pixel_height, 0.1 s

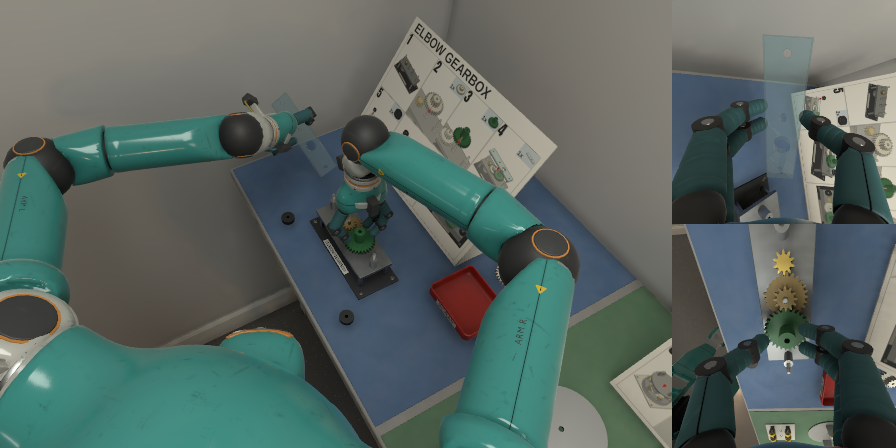R 34 792 553, -2 100 0, 88 2 47, 32, tips 0 -25 146, 12 24 147, -12 24 146. L -83 749 776, 32 63 71, 76 -62 20, 34, tips 0 25 145, 12 -26 146, -12 -26 146. Base. Camera 895, -1 81 58, 100 1 0

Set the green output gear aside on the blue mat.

R358232097501500500499t500500500i500500500m500500500 L297128141506500498485t500479492i500516495m500516495
